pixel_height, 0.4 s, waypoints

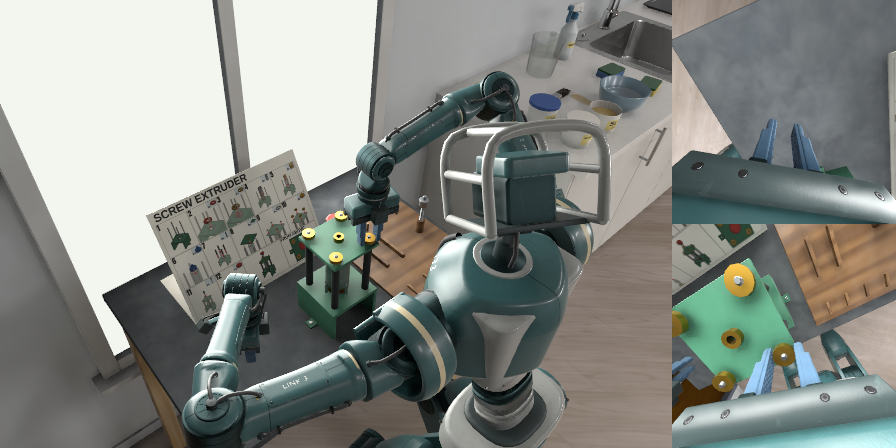R 92 840 866, 0 100 0, 90 0 44, 28. L -164 1006 675, -1 100 1, -13 -1 99, 22. Base. Camera 1090, 1 68 73, 100 -2 0

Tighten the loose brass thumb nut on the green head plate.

R368236252501504500514 L250350085500500499500 B500501500
